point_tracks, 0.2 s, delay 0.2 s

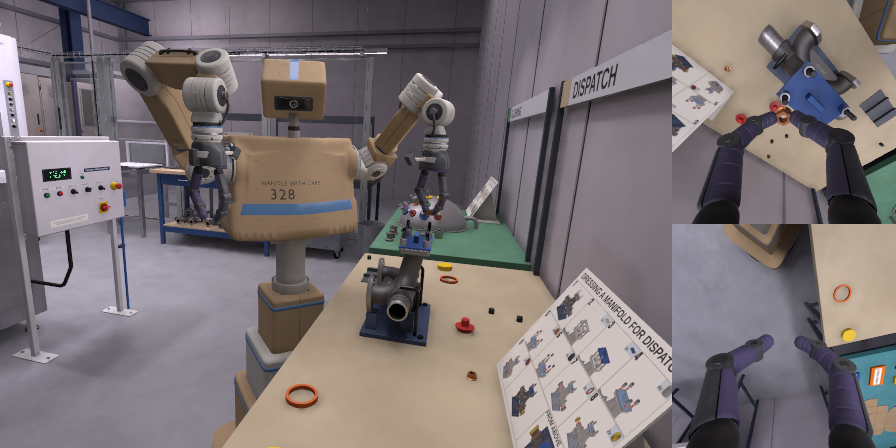R -260 -20 834, -3 98 22, 84 15 -52, 24, tips 0 -20 145, 0 20 146. L 239 -40 1027, -4 98 22, -50 -21 84, 12, tips 0 14 146, 0 -15 147. Base. Camera 523, 4 -98 -22
0: (206.8, 154.4, 0.808)
1: (201.8, 211.9, 0.845)
2: (216.1, 214.7, 0.822)
3: (0.000, -0.020, 0.145)
4: (0.000, 0.020, 0.146)
10: (433.2, 159.8, 1.001)
11: (424.6, 206.4, 1.041)
12: (433.4, 208.6, 1.013)
13: (0.000, 0.014, 0.146)
14: (0.000, -0.015, 0.147)
base: (0.000, 0.000, 0.000)

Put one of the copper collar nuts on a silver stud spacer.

0: (206.8, 154.4, 0.808)
1: (201.8, 211.8, 0.845)
2: (216.2, 214.7, 0.822)
10: (432.2, 170.2, 1.010)
11: (425.1, 216.4, 1.044)
12: (430.6, 217.9, 1.027)
13: (0.000, 0.008, 0.143)
14: (0.000, -0.006, 0.143)
